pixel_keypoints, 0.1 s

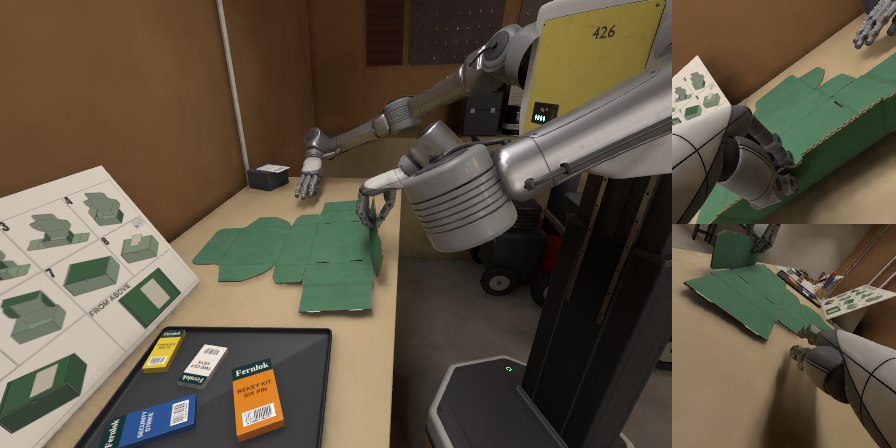R -76 -94 1176, 1 97 24, -18 23 -95, 39, tips 31 105 101, 29 155 104, 5 166 110, -19 156 105. L 91 -5 794, -8 90 44, 99 11 -4, 0, tips 17 -41 134, 25 -55 135, 7 -56 135, -12 -55 131. Camera 1263, -4 -90 -43

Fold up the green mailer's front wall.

R478410500480458496476462504t500500500m500500500r500500500 L544415490544487490533486491t501481493i498509496m499505498r500503499
